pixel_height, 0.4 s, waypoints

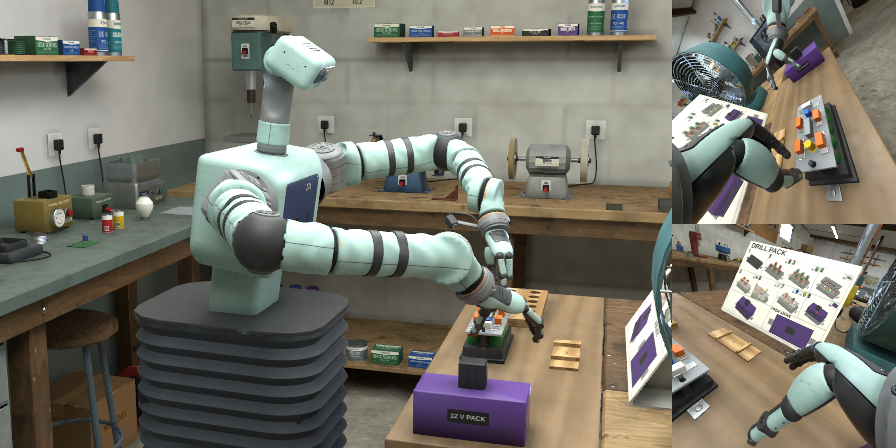R 281 445 1406, 7 86 50, 99 0 -14, 81, tips 13 -10 103, 18 89 104, 3 90 105. L 320 441 1679, 0 100 -10, -24 10 97, 8, tips 13 -24 104, 13 -55 105, 6 -36 59. Base. Camera 542, 0 18 98, 100 0 0

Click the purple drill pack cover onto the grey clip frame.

R505330098t500500500 L506286091473500492501t500500500i499501500m499499503 B500500500
